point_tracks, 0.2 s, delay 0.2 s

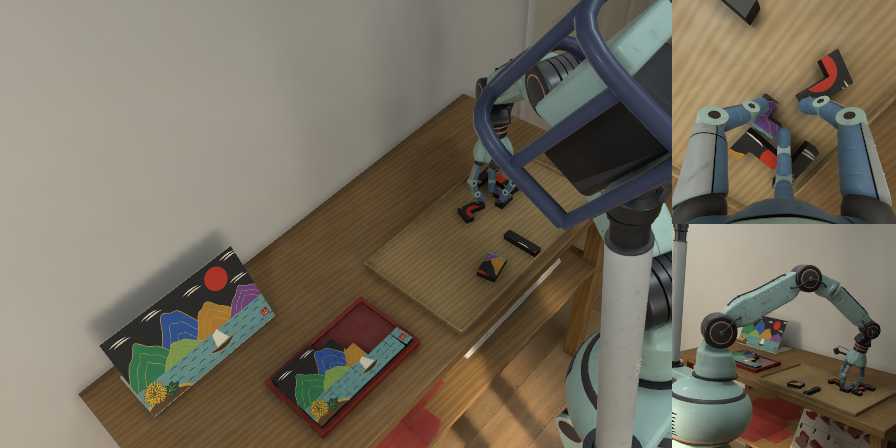R 378 -75 1636, 8 88 47, -76 -25 60, 41, tips 0 -29 146, 24 14 146, -25 14 147. Base. Camera 1221, -13 -68 -73
0: (492.5, 145.9, 1.580)
1: (502.4, 194.9, 1.618)
2: (479.9, 189.3, 1.655)
3: (0.000, -0.029, 0.146)
4: (0.024, 0.014, 0.146)
5: (-0.025, 0.014, 0.147)
base: (0.000, 0.000, 0.000)

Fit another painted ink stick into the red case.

0: (498.3, 148.9, 1.571)
1: (508.1, 198.1, 1.609)
2: (485.4, 192.4, 1.646)
